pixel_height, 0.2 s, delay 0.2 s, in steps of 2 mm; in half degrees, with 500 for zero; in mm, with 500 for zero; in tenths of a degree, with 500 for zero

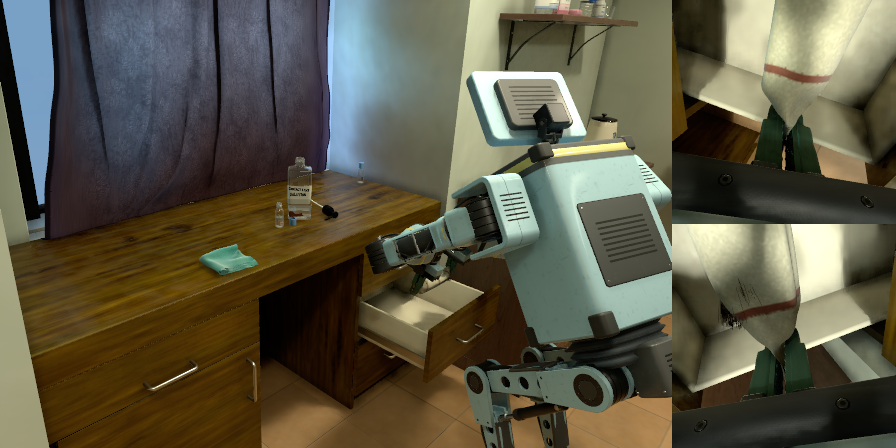R 458 854 1785, -8 96 27, -70 -25 67, 5. L 304 851 1619, -28 96 7, 70 25 -66, 5. Base. Camera 1399, 1 36 93, 100 -4 0

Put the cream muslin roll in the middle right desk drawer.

R447277257500500500501 L413297257500500500499 B500500500
